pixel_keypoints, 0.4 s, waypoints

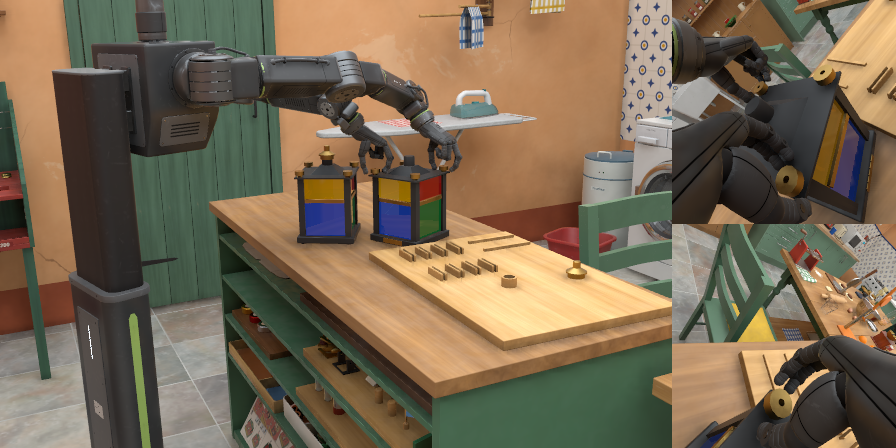R 277 -148 1956, 3 96 26, 89 10 -45, 36, tips 12 15 104, 20 63 105, 5 63 105, -8 34 55, -17 33 50. L 100 -140 1943, 4 96 26, -99 7 -14, 36, tips 13 -15 105, 20 -64 105, 5 -63 106, -8 -34 55, -18 -33 50. Base. Camera 572, -3 -96 -26

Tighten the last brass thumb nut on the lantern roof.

R606343499594413494618412504t500500500i500500500m500500500r500500499l500500500 L537347501525418501550416501t500500500i500500500m500500500r500500500l500500500 B500500500
